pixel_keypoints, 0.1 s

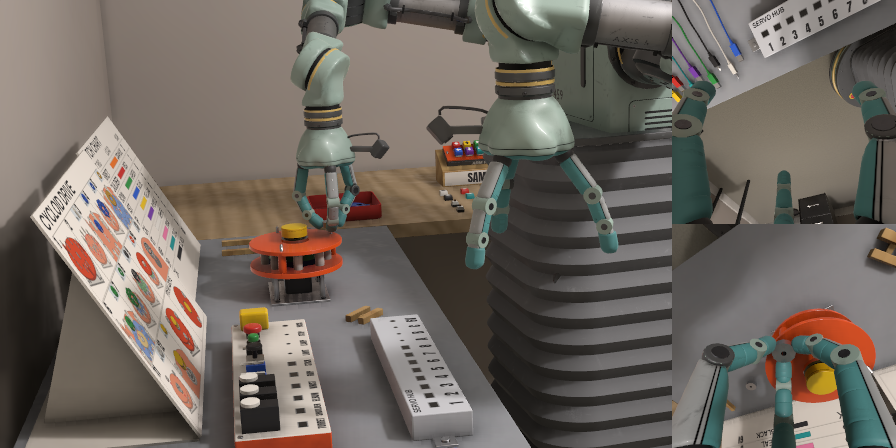R -11 -6 1683, 6 97 24, -76 19 -62, 19, tips 0 -18 146, 15 9 146, -15 8 145. L 199 15 1112, 6 97 24, -21 -22 95, 142, tips 0 82 147, 71 -41 147, -71 -41 147. Base. Camera 494, -6 -97 -23

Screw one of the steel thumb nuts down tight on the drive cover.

R488383500498493497487497503t500506498i492494496m505497498 L687350500661495500720549500 B500500500
